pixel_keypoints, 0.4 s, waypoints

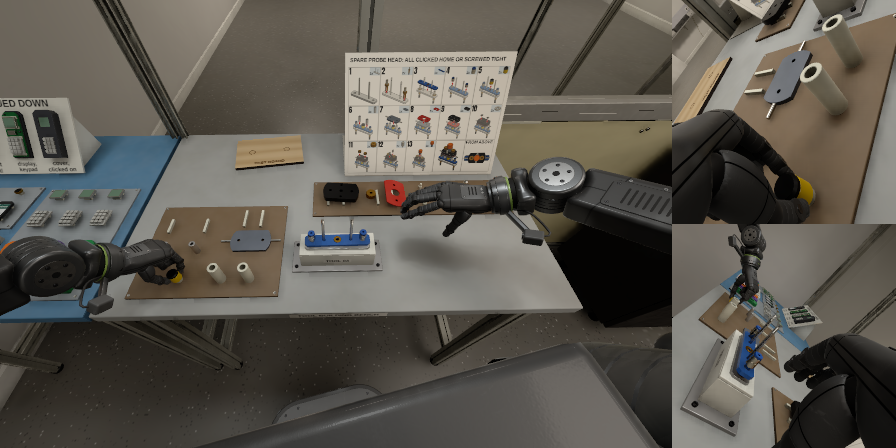R 177 -1 524, -42 48 77, -89 -38 -24, 81, tips 13 -10 103, 18 89 104, 3 90 105, -11 90 102, -24 88 86. L -336 104 556, 1 59 81, -59 65 -48, 8, tips 12 -24 104, 13 -53 106, 5 -37 54, -9 -33 49, -17 -32 45. Base. Head -13 53. Camera 535, 0 -60 -80

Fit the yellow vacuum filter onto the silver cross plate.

R639444499t500500500i500500500 L282487269323558315333545312t502482494i504519493m500500500r500500499l501500500 B500500500 E500500
